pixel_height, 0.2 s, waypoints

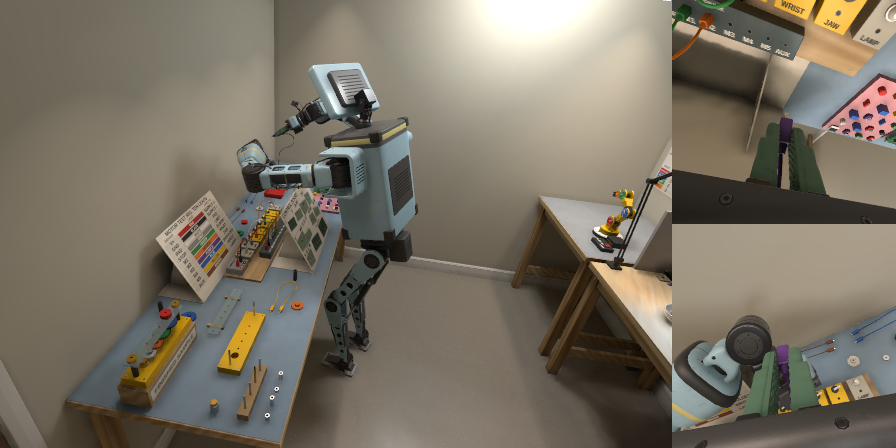R -232 518 1739, -82 57 8, 25 24 94, 11. L -228 757 1693, 55 83 2, 1 -3 100, 11. Base. Camera 995, 4 49 87, 100 -8 0

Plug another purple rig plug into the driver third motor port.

R281143425500519485489 L275189215498528503489 B500500500
